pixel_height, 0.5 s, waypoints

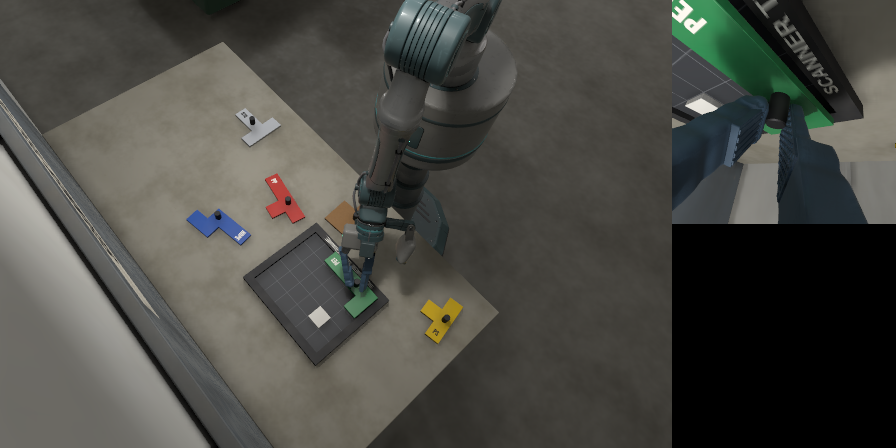R 135 1051 366, -7 78 -62, 99 -3 -15, 14. Base. Camera 1103, 7 89 45, 100 -7 0

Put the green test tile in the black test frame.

R358284044500499499486 B500500500
